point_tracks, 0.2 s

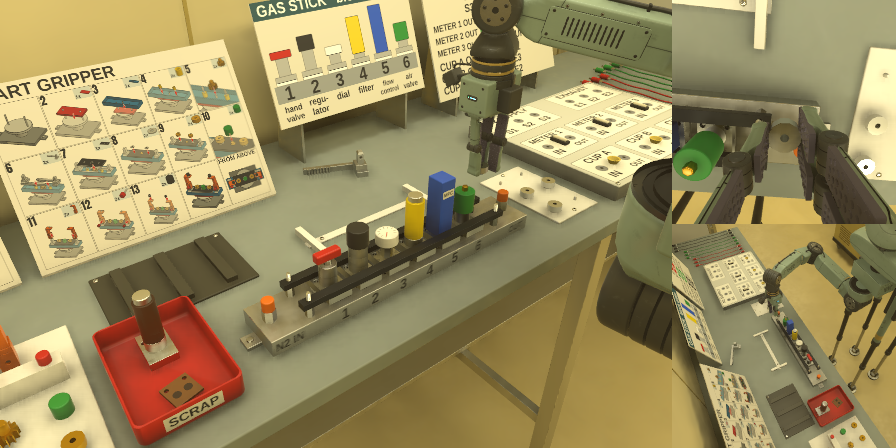R 240 -103 901, 4 83 56, 76 -39 52, 22. Base. Camera 526, -4 -84 -55
0: (488.8, 90.1, 0.834)
1: (472.4, 164.6, 0.890)
2: (488.3, 156.3, 0.912)
base: (0.000, 0.000, 0.000)

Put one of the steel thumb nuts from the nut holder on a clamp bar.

0: (482.1, 99.8, 0.824)
1: (468.8, 174.4, 0.879)
2: (478.8, 166.9, 0.899)
